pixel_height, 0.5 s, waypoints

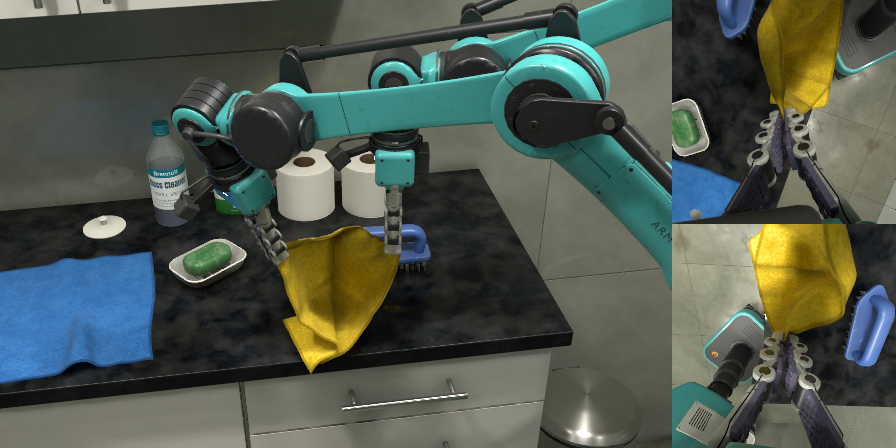R 64 673 1012, -1 100 0, 4 0 100, 3. L -106 673 994, 26 95 20, 62 0 -78, 3. Camera 845, -1 54 84, 100 3 0

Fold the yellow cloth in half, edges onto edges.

R394198244500431500497 L258244246483498522501
